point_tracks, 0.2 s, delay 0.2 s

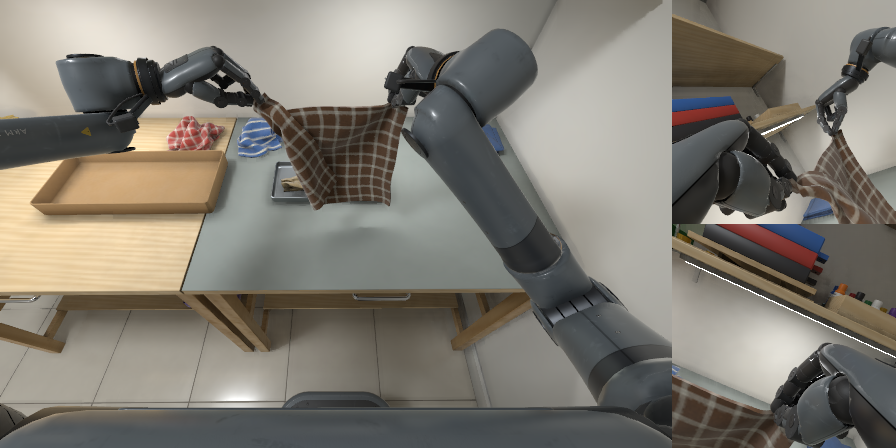R 107 -218 505, -24 20 95, 10 -97 22, 0, tips 16 47 121, 24 53 123, 6 55 124, -14 43 57. L -151 -218 506, 68 25 69, -63 69 36, 0, tips 17 -52 120, 25 -59 126, 6 -40 118, -14 -43 57. Base. Head 0 54. Camera 629, 0 -58 -81
0: (433.9, 46.7, 0.391)
1: (395.1, 104.8, 0.503)
2: (395.7, 95.0, 0.507)
3: (0.016, 0.047, 0.121)
4: (0.024, 0.053, 0.123)
5: (0.006, 0.055, 0.124)
6: (-0.014, 0.043, 0.057)
10: (178.4, 55.6, 0.422)
11: (247.0, 104.9, 0.509)
12: (252.9, 95.4, 0.502)
13: (0.017, -0.052, 0.120)
14: (0.025, -0.059, 0.126)
15: (0.006, -0.040, 0.118)
16: (-0.014, -0.043, 0.057)
base: (0.000, 0.000, 0.000)
head: (0.000, 0.949)

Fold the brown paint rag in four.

0: (434.1, 47.0, 0.391)
1: (395.3, 104.5, 0.504)
2: (395.9, 94.6, 0.508)
3: (0.022, 0.074, 0.105)
4: (0.023, 0.039, 0.117)
5: (0.006, 0.040, 0.116)
6: (-0.013, 0.043, 0.056)
10: (176.0, 58.4, 0.441)
11: (246.9, 104.9, 0.512)
12: (251.9, 95.5, 0.501)
13: (0.022, -0.075, 0.106)
14: (0.023, -0.036, 0.115)
15: (0.006, -0.037, 0.116)
16: (-0.013, -0.043, 0.057)
